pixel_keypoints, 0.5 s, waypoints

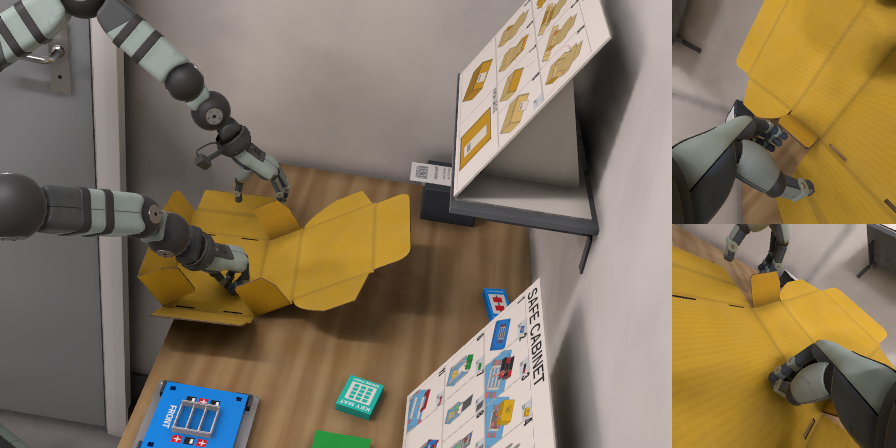R -188 102 1677, -5 68 73, 92 -26 29, 0, tips 11 37 102, 19 41 105, 2 40 103, -10 39 100. L -145 -45 1803, -10 77 63, -99 -13 0, 62, tips 12 -2 104, 18 -77 105, 3 -76 105, -11 -77 102. Base. Camera 1812, 10 -83 -54

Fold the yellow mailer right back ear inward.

R392488492386568487402558491t499485501i501512502m498517504r499515503 L422369496401447494438455492t500494500i500506500m500505500r500504500 B500500500
